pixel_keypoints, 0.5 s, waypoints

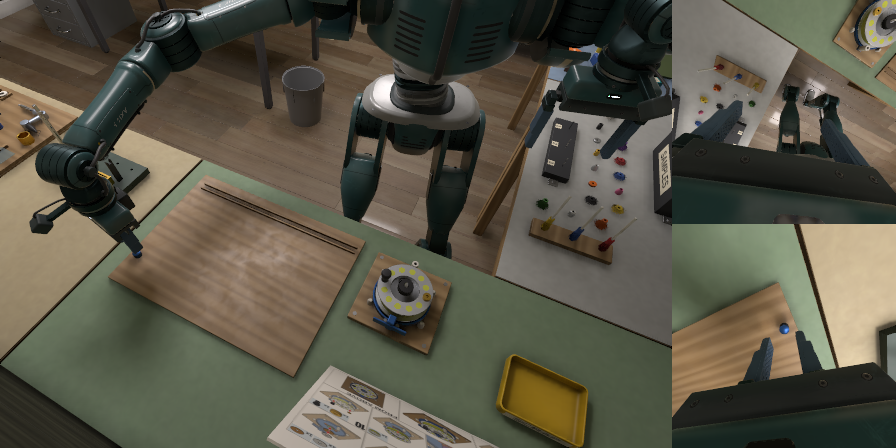R -409 34 728, -2 58 81, -80 -49 34, 33. L 381 -130 601, -2 58 81, -98 -17 10, 110. Base. Camera 681, 2 -58 -81

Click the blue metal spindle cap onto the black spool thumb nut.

R264472511302538510285518509 L777281500 B499500500
